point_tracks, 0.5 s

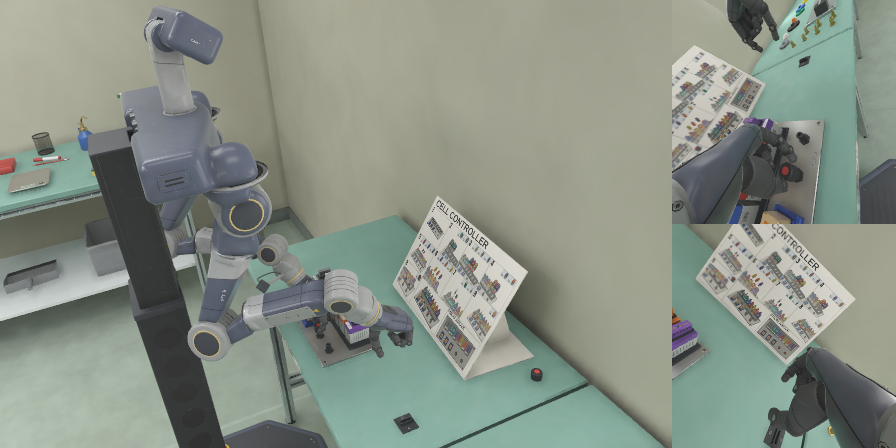R 122 270 1227, 9 87 49, 88 -30 36, 26, tips 15 19 124, 15 75 126, 6 43 74, -10 40 66, -21 39 60. L -45 267 1468, 11 86 50, -88 -14 44, 5, tips -1 -32 125, 30 -58 125, 7 -44 70, -10 -42 62, -21 -40 57. Base. Camera 986, -9 -87 -49
0: (388.0, 302.4, 1.168)
1: (381.6, 349.9, 1.219)
2: (399.2, 342.1, 1.235)
3: (0.015, 0.019, 0.124)
4: (0.015, 0.075, 0.126)
5: (0.006, 0.043, 0.074)
6: (-0.010, 0.040, 0.066)
7: (-0.021, 0.039, 0.060)
10: (311.9, 287.9, 1.408)
11: (313.9, 323.4, 1.474)
12: (322.1, 325.5, 1.463)
13: (-0.001, -0.032, 0.125)
14: (0.030, -0.058, 0.125)
15: (0.007, -0.044, 0.070)
16: (-0.010, -0.042, 0.062)
17: (-0.021, -0.040, 0.057)
base: (0.000, 0.000, 0.000)

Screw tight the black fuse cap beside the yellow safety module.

0: (388.1, 302.4, 1.168)
1: (381.7, 350.0, 1.219)
2: (399.2, 342.2, 1.235)
3: (0.015, 0.019, 0.125)
10: (312.0, 288.0, 1.408)
11: (312.1, 323.1, 1.476)
12: (324.0, 326.1, 1.460)
13: (0.016, -0.025, 0.125)
14: (0.015, -0.066, 0.125)
17: (-0.020, -0.040, 0.057)
